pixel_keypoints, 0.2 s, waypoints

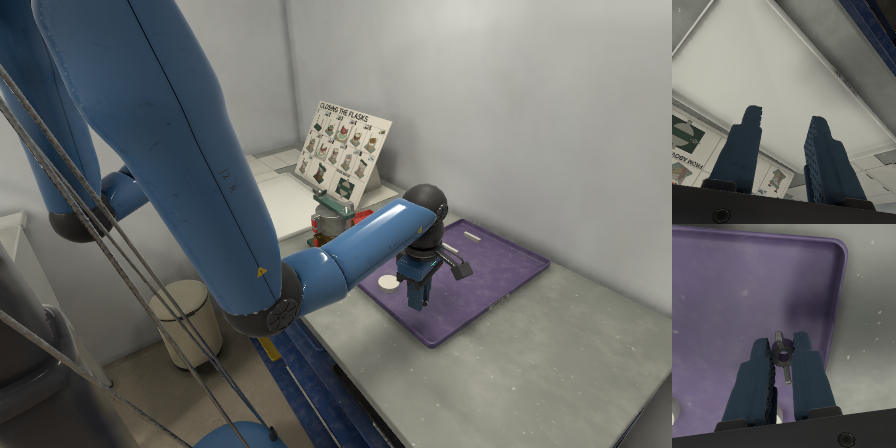R 169 154 731, 8 83 55, -65 46 -60, 17. L -265 -125 983, 25 57 78, -93 -9 36, 35. Base. Camera 580, -6 -85 -52

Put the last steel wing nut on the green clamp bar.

R567534499571592503566602517 L381383500 B500500500
